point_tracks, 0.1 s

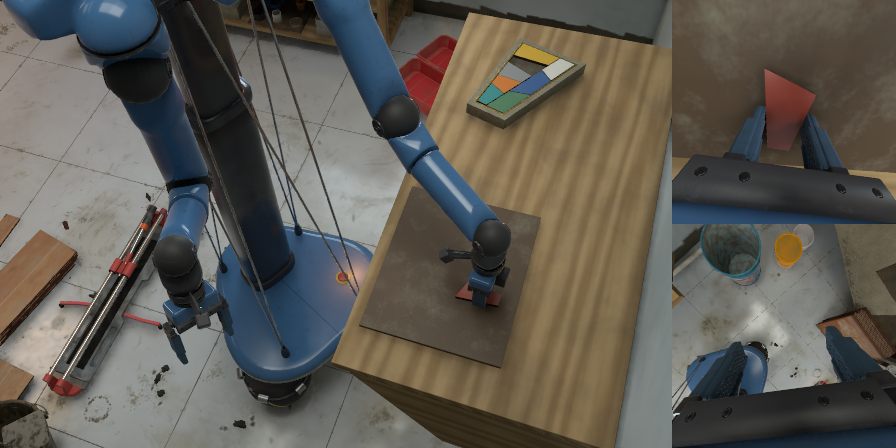R -257 231 1450, 13 78 61, -78 46 -42, 94. L 327 153 1648, 9 55 83, 43 -77 47, 44. Base. Camera 1511, -8 -55 -83
0: (188.5, 296.5, 1.377)
1: (228.5, 325.6, 1.474)
2: (178.6, 356.3, 1.426)
10: (486.4, 264.2, 1.549)
11: (486.8, 280.0, 1.663)
12: (477.1, 303.3, 1.634)
base: (0.000, 0.000, 0.000)

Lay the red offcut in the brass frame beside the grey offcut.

0: (188.6, 296.6, 1.377)
1: (228.5, 325.7, 1.474)
2: (178.7, 356.3, 1.426)
10: (486.4, 264.2, 1.548)
11: (486.2, 281.7, 1.660)
12: (478.0, 301.4, 1.635)
